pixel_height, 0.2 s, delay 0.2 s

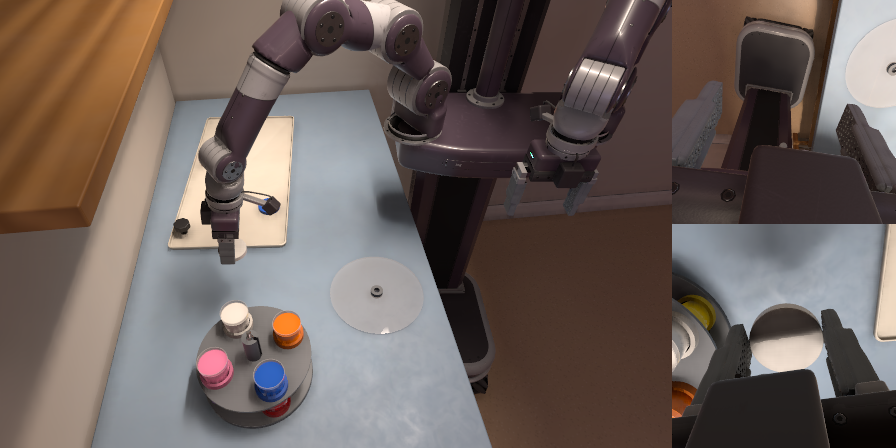R -221 690 608, -12 99 -1, -12 -1 99, 58. L 355 530 562, 0 100 0, -100 0 0, 94. Base. Camera 853, 0 72 70, 100 0 0

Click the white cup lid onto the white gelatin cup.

R224274191499500500485 B500500500
